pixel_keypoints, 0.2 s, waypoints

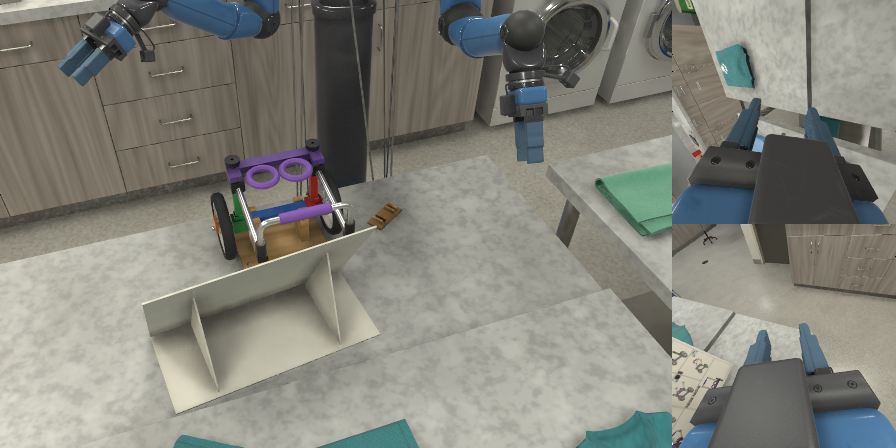R -505 -293 1265, -61 77 -20, -74 -46 49, 40. L 359 -127 1213, 10 98 15, 2 -15 99, 59. Base. Camera 1062, 0 -73 -68

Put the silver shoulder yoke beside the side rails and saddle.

done
